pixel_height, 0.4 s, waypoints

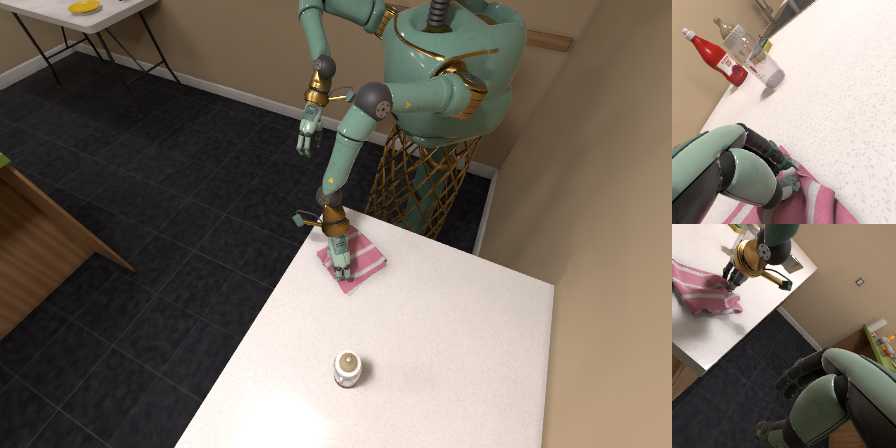R -67 581 662, 0 100 0, -51 0 -86, 36, tips 13 15 104, 18 64 105, 3 64 105. L 3 700 345, -3 100 0, -37 -1 93, 0, tips 14 -37 103, 18 -50 105, 3 -46 103. Camera 714, 0 82 57, 100 0 0

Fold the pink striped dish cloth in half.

R311147133500500500501t499499500i500500500m500500500 L338273013500500500517t498514502i500495500m500490502
